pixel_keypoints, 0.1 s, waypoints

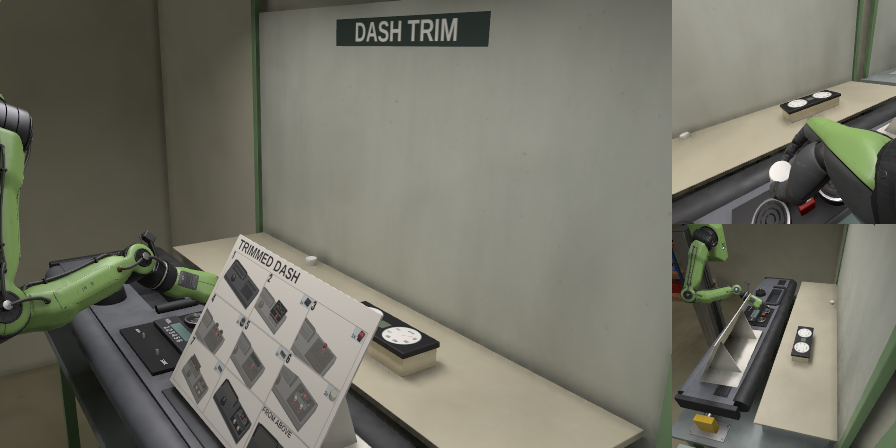R -280 166 1388, 8 51 86, 99 1 -10, 17, tips 16 25 124, 15 68 125, 6 45 63, -10 43 56. Base. Camera 1505, 1 -96 -27

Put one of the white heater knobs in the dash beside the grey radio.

R332579482335615481345615485t500520495i503483495m500500500r500499500 B500500499
